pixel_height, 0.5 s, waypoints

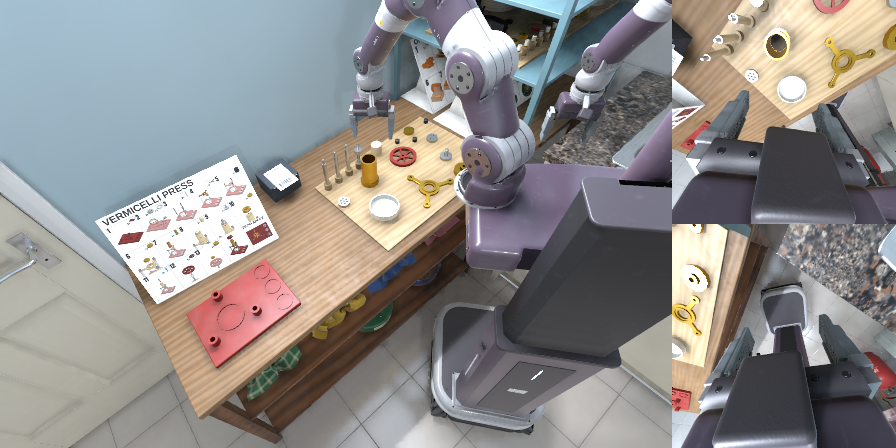R 553 705 787, 0 100 0, 98 0 -20, 94. L 29 675 841, 0 100 0, 98 0 -20, 94. Base. Camera 948, -9 79 60, 99 12 0

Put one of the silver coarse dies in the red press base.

R563135243500500500500 L372132273500500500500 B509502391
